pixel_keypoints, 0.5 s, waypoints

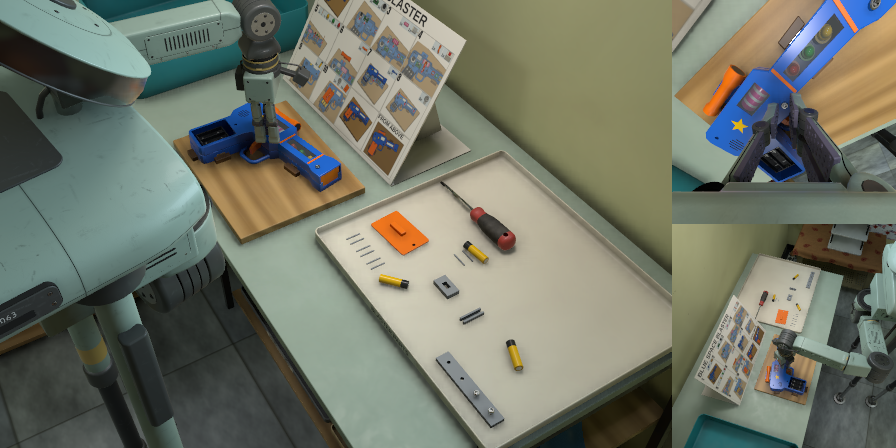R -128 -177 1493, 2 71 71, -10 70 -70, 14. Base. Camera 1004, -3 -71 -71

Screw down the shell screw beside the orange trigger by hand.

R427284496426359493440367500 B500500500
